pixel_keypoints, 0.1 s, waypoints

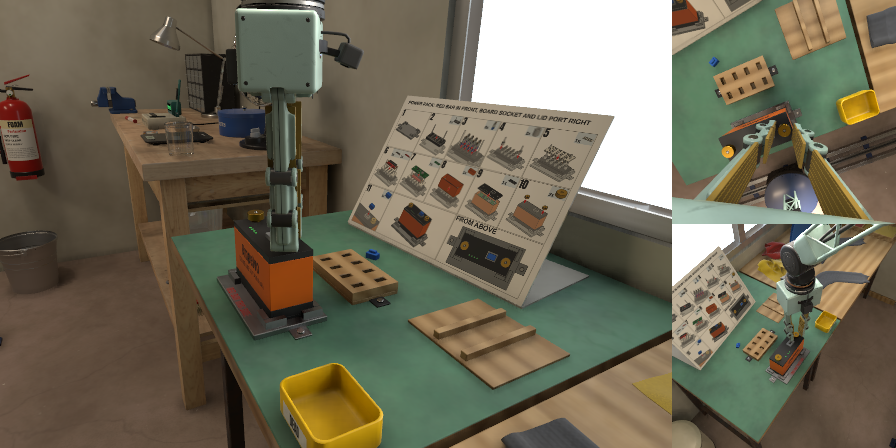R -62 2 557, -2 94 34, -2 34 -94, 34. Camera 325, 2 -94 -34

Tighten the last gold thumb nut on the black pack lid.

R448357499452491499447512499
